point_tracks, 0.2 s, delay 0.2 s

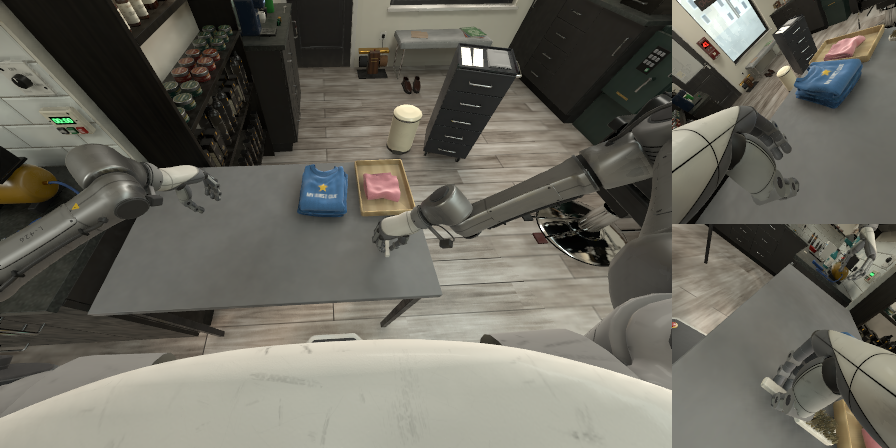R 160 73 703, 0 54 84, -100 -3 2, 9, tips 16 36 134, 25 62 136, 6 61 135, -12 60 131. L -361 -61 629, 0 54 84, -46 75 -48, 35, tips 14 -26 134, 25 -77 135, 6 -77 136, -11 -77 131. Base. Camera 682, 0 -54 -84
0: (394.5, 226.0, 0.602)
1: (390.7, 246.4, 0.703)
2: (381.4, 246.1, 0.703)
3: (0.016, 0.036, 0.134)
4: (0.025, 0.062, 0.136)
5: (0.006, 0.061, 0.135)
6: (-0.012, 0.060, 0.131)
10: (181.8, 169.6, 0.528)
11: (199.2, 208.3, 0.616)
12: (213.6, 194.6, 0.642)
13: (0.014, -0.026, 0.134)
14: (0.025, -0.077, 0.135)
15: (0.006, -0.077, 0.136)
16: (-0.011, -0.077, 0.131)
base: (0.000, 0.000, 0.000)

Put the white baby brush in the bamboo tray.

0: (394.8, 217.3, 0.593)
1: (389.4, 239.6, 0.693)
2: (382.9, 238.6, 0.695)
3: (0.018, 0.054, 0.129)
4: (0.023, 0.052, 0.132)
5: (0.007, 0.057, 0.133)
6: (-0.012, 0.058, 0.130)
10: (181.7, 169.6, 0.528)
11: (199.2, 208.3, 0.616)
12: (213.5, 194.6, 0.642)
13: (0.015, -0.025, 0.134)
